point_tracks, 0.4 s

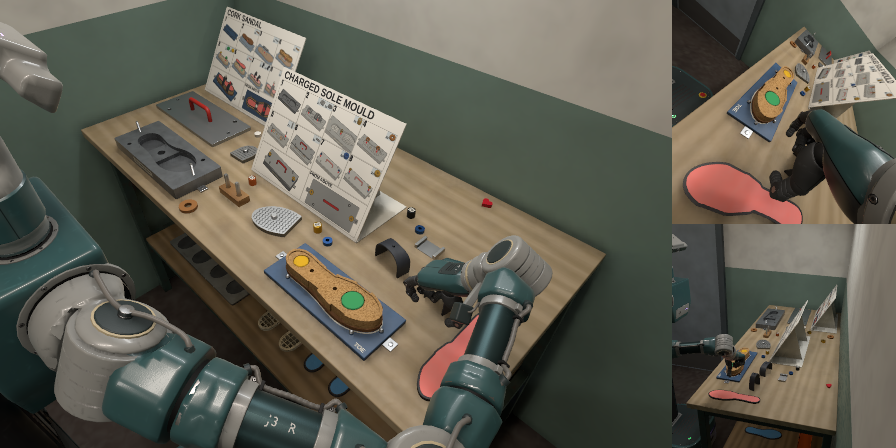R 173 158 822, 1 72 70, -71 -49 51, 39, tips 15 10 115, 15 84 116, 6 44 74, -10 40 66, -21 39 60. Base. Camera 772, -1 -74 -68
0: (440.2, 267.5, 0.738)
1: (443.9, 320.0, 0.807)
2: (417.4, 300.9, 0.837)
3: (0.015, 0.010, 0.115)
4: (0.015, 0.084, 0.116)
5: (0.006, 0.044, 0.074)
6: (-0.010, 0.040, 0.066)
7: (-0.021, 0.039, 0.060)
base: (0.000, 0.000, 0.000)

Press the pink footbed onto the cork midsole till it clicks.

0: (468.8, 299.1, 0.756)
1: (471.2, 350.1, 0.820)
2: (442.6, 329.7, 0.853)
3: (0.015, 0.009, 0.117)
4: (0.015, 0.086, 0.118)
